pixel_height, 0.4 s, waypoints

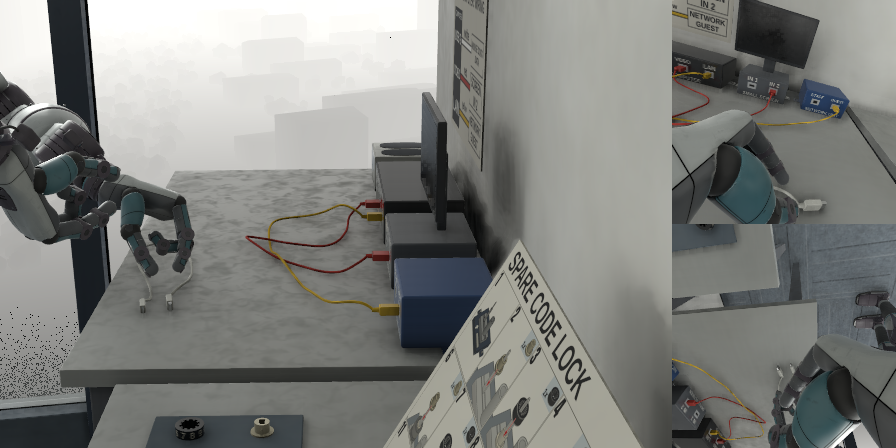R -296 337 1184, 59 9 80, -19 98 3, 12, tips 22 35 153, 23 81 155, 9 55 92. L -264 507 1387, 22 70 -68, -95 0 -31, 8, tips 21 -38 153, 23 -78 155, 8 -54 93. Base. Camera 556, 0 31 95, 100 1 0

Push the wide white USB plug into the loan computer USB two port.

R103191219500500500501t500500500i500501500m500500500 L166285025501499500499t500500500i500500500m500500499 B500500500
